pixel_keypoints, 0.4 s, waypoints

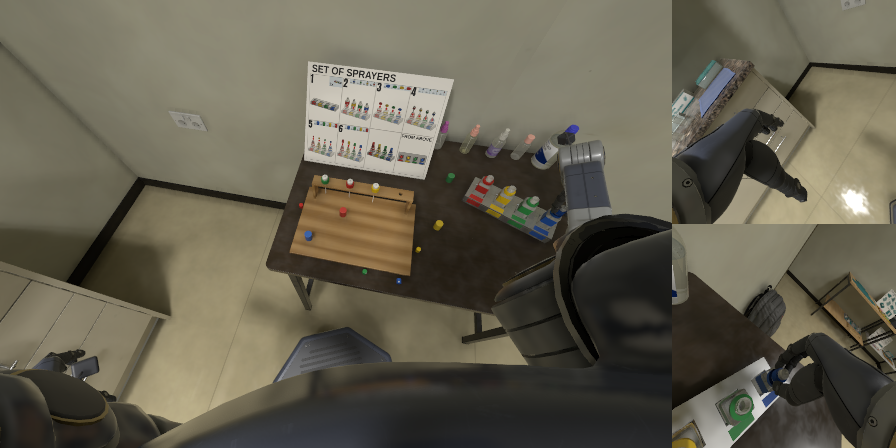R 620 -40 745, 1 47 88, 99 9 -5, 15, tips 15 31 124, 24 61 125, 6 61 125, -11 43 56, -22 42 50. L -452 285 504, 0 47 88, 79 54 -29, 96, tips 15 12 123, 21 -106 124, 4 -106 125, -13 -107 122, -28 -104 102. Base. Camera 743, 0 -47 -88

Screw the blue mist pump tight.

R760438501715476501731478501t500499500i500502500m500502500r500500500l501499500 L192730500 B500500500
